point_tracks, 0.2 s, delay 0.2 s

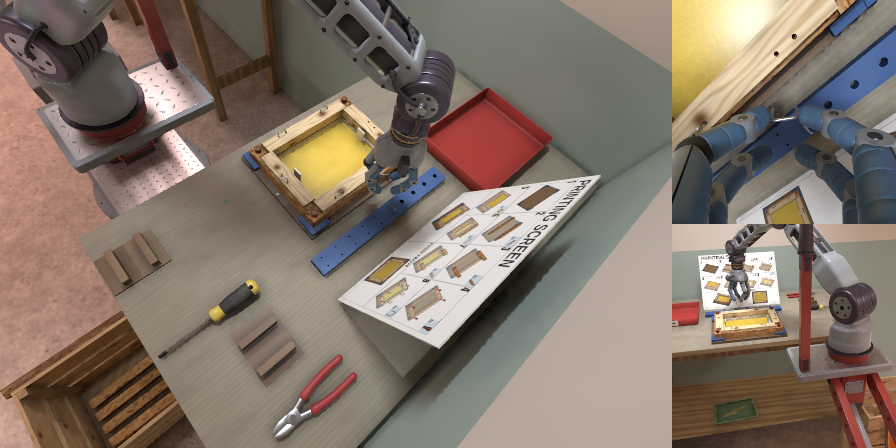R 107 -91 708, -10 43 90, 100 3 9, 22, tips 18 -18 147, 18 20 147, -18 17 146, -18 -17 146. Base. Camera 1505, 10 -43 -90
0: (400.5, 144.8, 0.600)
1: (375.6, 180.2, 0.706)
2: (394.7, 181.1, 0.710)
3: (0.018, -0.018, 0.147)
4: (0.018, 0.020, 0.147)
5: (-0.018, 0.017, 0.146)
6: (-0.018, -0.017, 0.146)
base: (0.000, 0.000, 0.000)

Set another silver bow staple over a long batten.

0: (402.4, 136.3, 0.610)
1: (378.6, 174.1, 0.714)
2: (394.8, 171.0, 0.722)
3: (0.018, -0.017, 0.146)
4: (0.018, 0.017, 0.147)
5: (-0.018, 0.016, 0.146)
6: (-0.018, -0.017, 0.147)
